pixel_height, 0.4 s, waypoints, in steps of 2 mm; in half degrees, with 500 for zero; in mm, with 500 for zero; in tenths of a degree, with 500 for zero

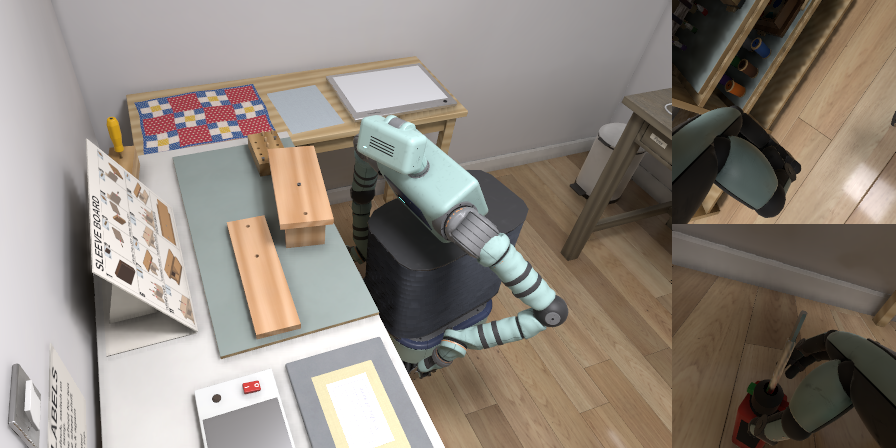R 95 1732 1526, -45 89 -1, 5 4 100, 53, tips 13 7 105, 20 72 105, 5 72 105. L 377 1528 865, 30 95 5, 94 -30 14, 0, tips 18 -37 68, 15 -39 104, 5 -37 62. Base. Camera 1867, 3 70 71, 100 -5 0

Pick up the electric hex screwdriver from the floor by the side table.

R336261062t500500500i500500500m500500500 L428374169500500500500t500500500i499499500m500500500
